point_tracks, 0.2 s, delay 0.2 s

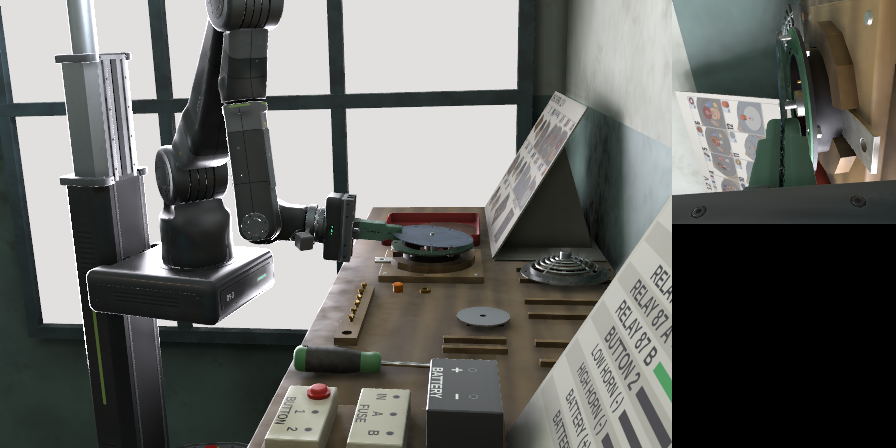R 102 14 1286, 99 9 -12, -6 97 25, 1. Base. Camera 378, -4 -97 -23
0: (325.3, 224.8, 1.300)
1: (394.7, 225.5, 1.283)
2: (393.7, 237.2, 1.289)
base: (0.000, 0.000, 0.000)

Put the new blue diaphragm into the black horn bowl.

0: (325.1, 227.4, 1.301)
1: (394.5, 227.5, 1.284)
2: (393.7, 238.7, 1.289)
